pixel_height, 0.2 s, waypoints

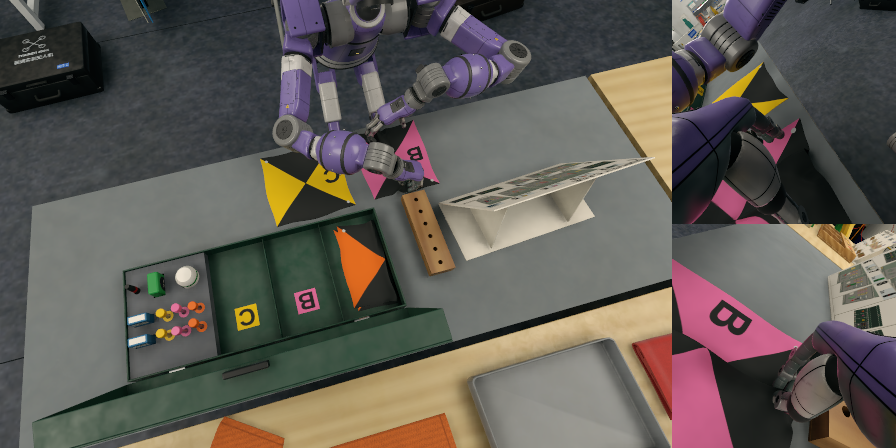R 193 1008 548, 1 100 0, 98 -1 20, 0, tips 16 42 122, 21 56 124, 4 58 124, -13 54 122. L 139 976 727, -3 100 -1, 97 3 24, 96, tips 15 12 123, 20 -101 126, 4 -106 125, -12 -107 122. Base. Camera 1022, -2 93 38, 100 2 0

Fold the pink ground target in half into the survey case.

R404181015500500499499t500501500i500498499m500500500r500500500 L384128044500500500480t500486502i500509500m500516500r500516500 B500500500
